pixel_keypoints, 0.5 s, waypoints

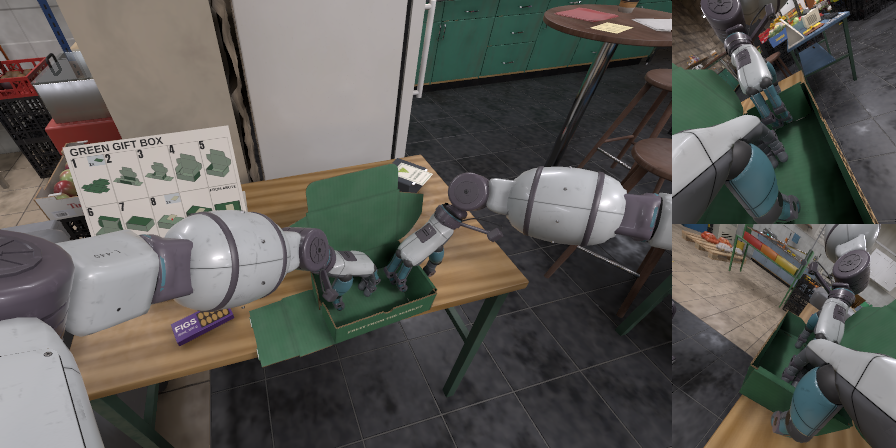R 192 136 858, 1 73 68, -94 24 -24, 40, tips 22 30 153, 30 90 155, 6 91 154. L 43 174 844, 1 73 68, -82 40 -41, 56, tips 22 -18 153, 30 -94 154, 6 -95 154. Base. Camera 1505, -1 -73 -68

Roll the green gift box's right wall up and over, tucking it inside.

R585526502587572501567581503t500503499i500494499m500495499 L517568514506623518526604509t500493500i500502500m500501500 B500500500
